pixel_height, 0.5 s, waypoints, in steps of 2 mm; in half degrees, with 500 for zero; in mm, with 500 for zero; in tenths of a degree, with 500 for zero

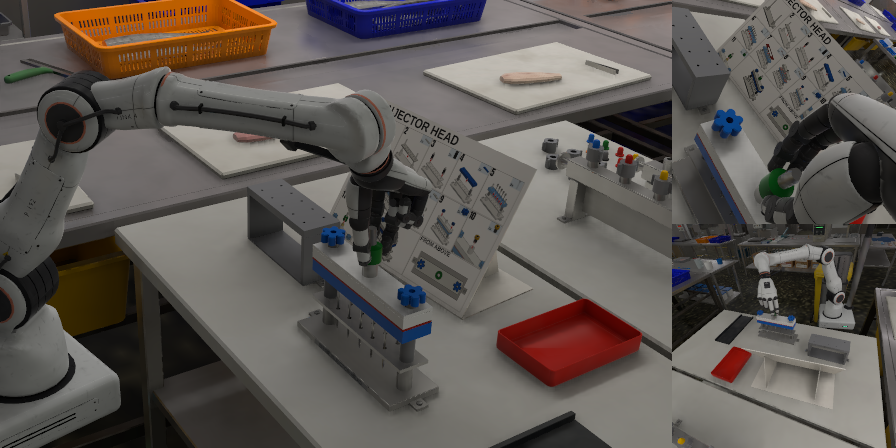R 86 745 1357, -2 100 1, 46 0 89, 24, tips 22 42 177, 35 88 178, 8 88 177, -15 61 79, -31 59 72. Base. Camera 1811, 2 46 89, 100 -4 0

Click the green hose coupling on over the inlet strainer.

R371248531500500500484t501520495i498490497m500489495r500500500l501500500 B500500500
